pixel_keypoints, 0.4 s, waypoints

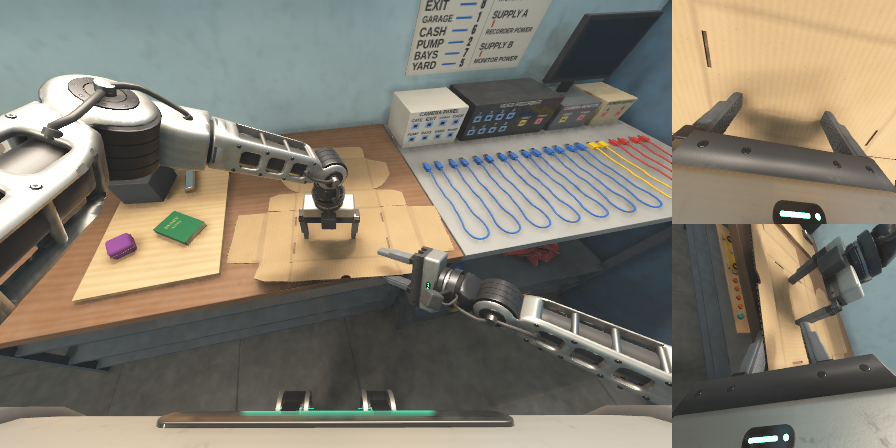R 105 87 504, -74 -20 64, -4 -94 -33, 45. L -16 25 591, 0 61 79, 100 0 0, 110. Base. Head 0 52. Camera 495, 0 -62 -79

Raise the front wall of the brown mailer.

R602565495546563489545535519 L492470510520517507467517508 B500500500
